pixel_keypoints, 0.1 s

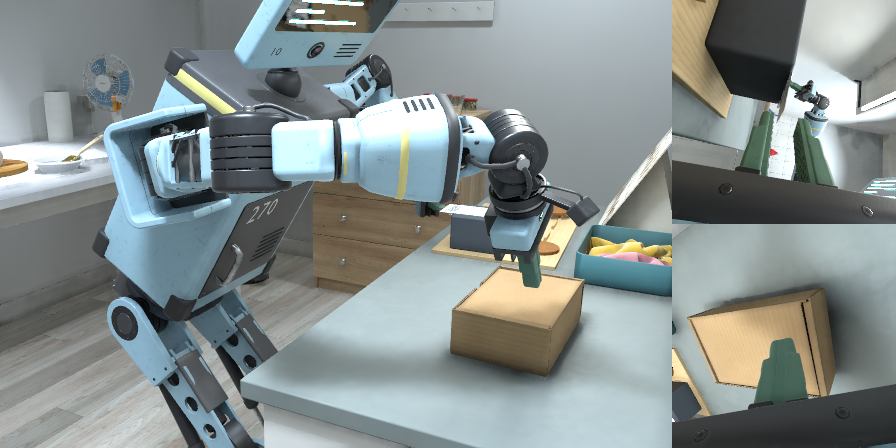R 265 72 904, 28 79 55, -46 61 -64, 0. L 245 -51 1542, 22 26 -94, 0 -96 -27, 20. Base. Camera 447, 1 -96 -27

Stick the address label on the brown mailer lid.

R682471500695568502691586498 L589454488608461488607482487 B500500500
